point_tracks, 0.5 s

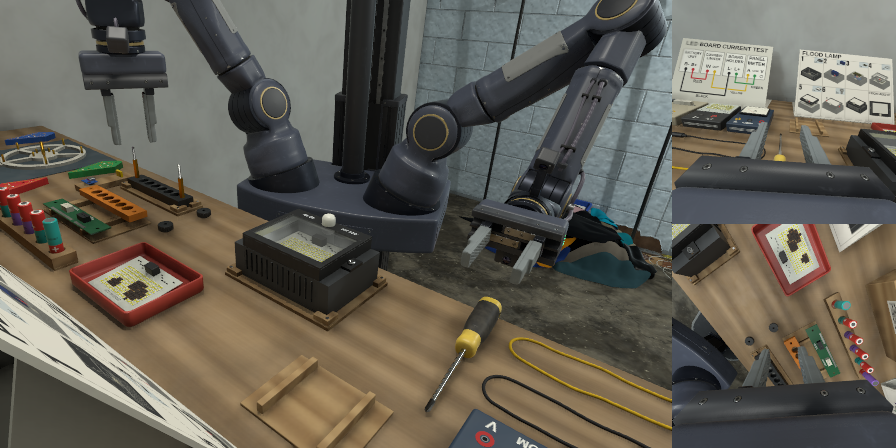R -314 -139 697, -5 90 44, -89 16 -43, 39. L 182 45 519, -57 38 -72, -82 -29 50, 46. Base. Camera 1163, 5 -90 -43
0: (120.9, 51.6, 0.645)
1: (153.4, 132.4, 0.710)
2: (112.3, 135.3, 0.685)
10: (520.4, 222.7, 0.606)
11: (464.4, 253.1, 0.535)
12: (521.4, 272.1, 0.502)
base: (0.000, 0.000, 0.000)

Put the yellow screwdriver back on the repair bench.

done
